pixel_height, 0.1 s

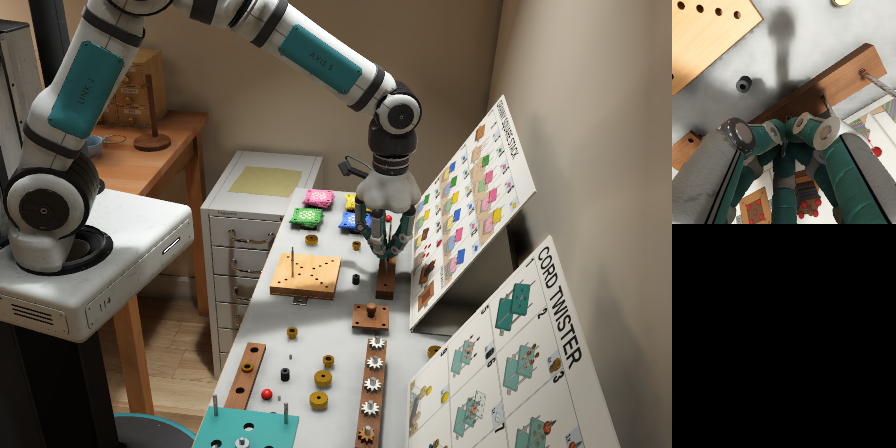R 100 587 961, 0 100 0, 99 0 -13, 7, tips 0 -11 148, 12 -4 148, 7 9 148, -7 10 148, -11 -3 148. Base. Camera 658, 1 49 87, 100 -3 0

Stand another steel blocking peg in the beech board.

R384246071500500500493t500507499i492502500m495493501r505493501l508502501 B500500500
